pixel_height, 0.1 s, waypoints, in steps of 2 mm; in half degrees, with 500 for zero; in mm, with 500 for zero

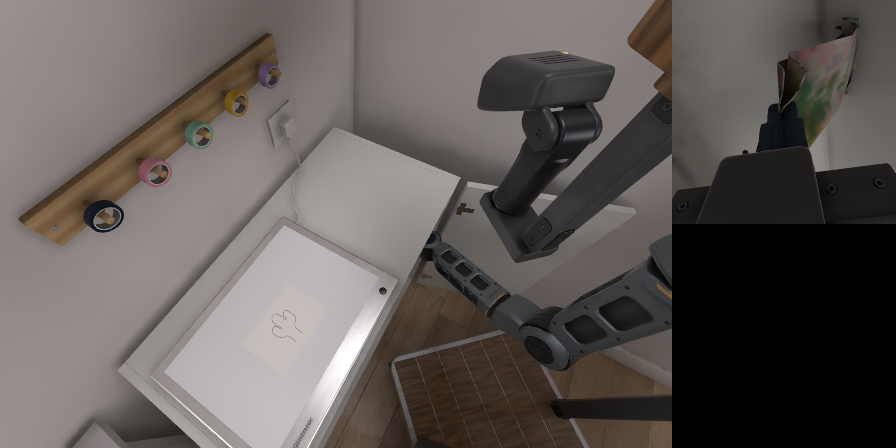R 59 865 521, -82 29 50, 25 96 -15, 3. Camera 1446, -3 85 52, 100 4 0

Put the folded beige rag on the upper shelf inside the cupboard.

R376240264491500487498
